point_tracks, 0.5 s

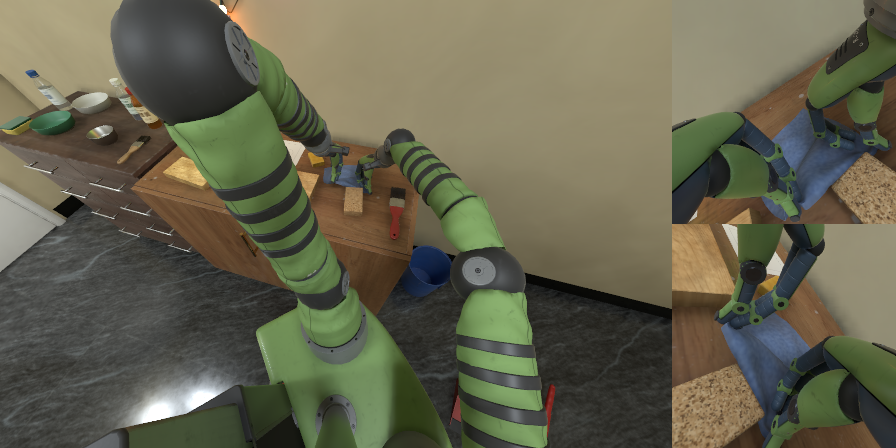R 113 -134 819, 4 63 78, -46 -68 57, 26, tips 15 20 147, 23 61 143, 6 61 143. L -7 -162 786, 1 63 78, -34 73 -59, 0, tips 15 -32 146, 23 -44 144, 6 -45 144. Camera 1413, 0 -57 -82
0: (368.3, 158.4, 0.726)
1: (369.4, 190.1, 0.806)
2: (362.6, 182.8, 0.832)
3: (0.015, 0.020, 0.147)
4: (0.023, 0.061, 0.143)
5: (0.006, 0.061, 0.143)
10: (332.1, 146.1, 0.693)
11: (331.9, 178.5, 0.780)
12: (333.9, 175.1, 0.792)
13: (0.015, -0.032, 0.146)
14: (0.023, -0.044, 0.144)
15: (0.006, -0.045, 0.144)

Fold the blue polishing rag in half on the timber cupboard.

0: (367.6, 159.6, 0.727)
1: (367.8, 190.2, 0.810)
2: (363.2, 185.2, 0.828)
3: (0.015, 0.029, 0.147)
4: (0.023, 0.053, 0.144)
5: (0.006, 0.053, 0.144)
10: (332.2, 146.1, 0.693)
11: (331.9, 178.5, 0.780)
12: (333.9, 175.0, 0.792)
13: (0.016, -0.044, 0.145)
14: (0.022, -0.039, 0.141)
15: (0.006, -0.042, 0.142)
